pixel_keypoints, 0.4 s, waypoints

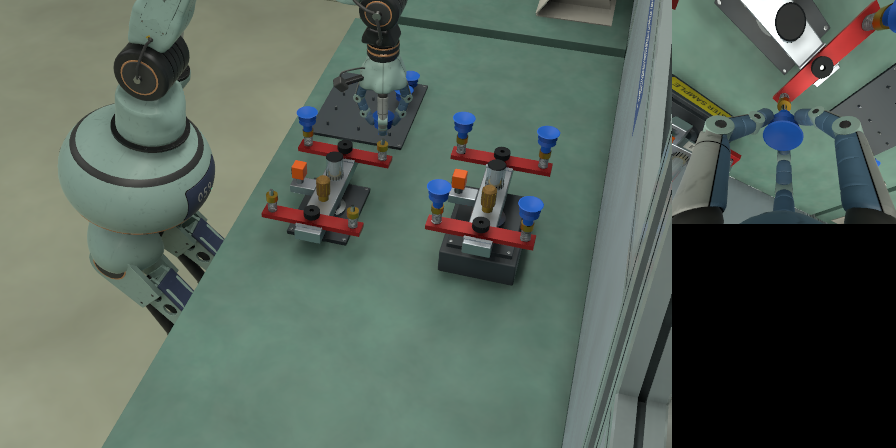R 90 -196 1824, 3 75 66, 4 -66 75, 29, tips 0 -22 146, 19 11 145, -20 11 146. Base. Camera 1230, -1 -75 -66

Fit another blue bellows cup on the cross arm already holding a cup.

R546277506545363509546348502t500514494i487492494m517487491
